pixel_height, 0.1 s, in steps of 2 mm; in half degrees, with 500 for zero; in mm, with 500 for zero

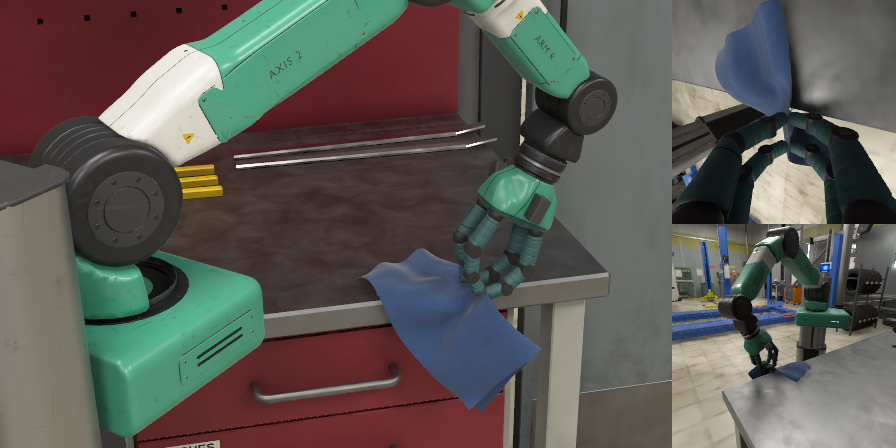R 150 627 1227, -47 87 -13, 84 49 25, 0, tips 18 -3 146, 18 12 145, -18 13 145, -18 -2 145. Camera 1533, -1 41 91, 100 3 0

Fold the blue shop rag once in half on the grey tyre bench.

Rt500523486i500468481m500468481r500530479
